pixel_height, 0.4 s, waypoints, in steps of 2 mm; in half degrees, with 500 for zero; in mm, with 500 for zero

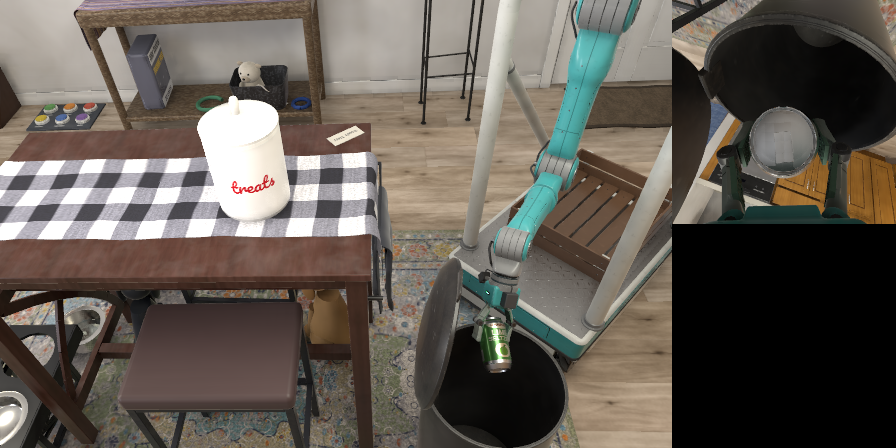R 304 1127 735, -21 82 -53, 94 32 12, 65. Camera 1815, -5 70 71, 100 7 0

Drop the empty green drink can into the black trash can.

R494365321498515496499
